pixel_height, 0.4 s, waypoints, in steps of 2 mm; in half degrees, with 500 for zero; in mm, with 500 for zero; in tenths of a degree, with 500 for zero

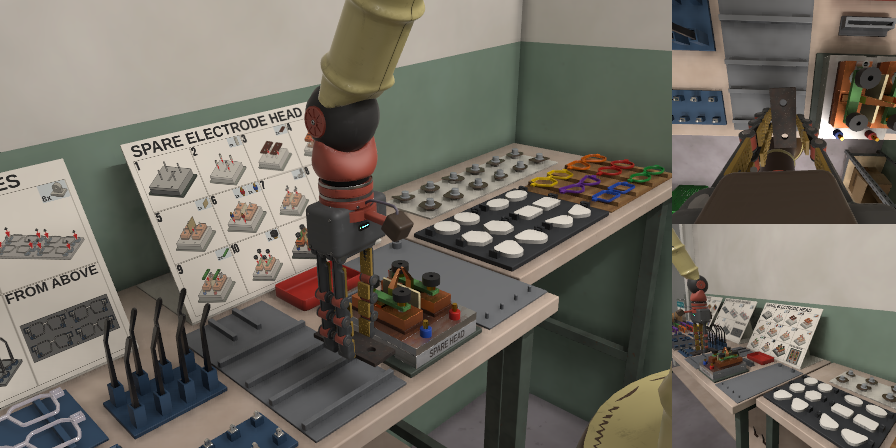R -1 442 712, 0 100 0, 69 0 72, 39. Base. Camera 1342, -2 38 92, 100 5 0

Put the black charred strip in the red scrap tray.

R337276469500453500491 B500500500
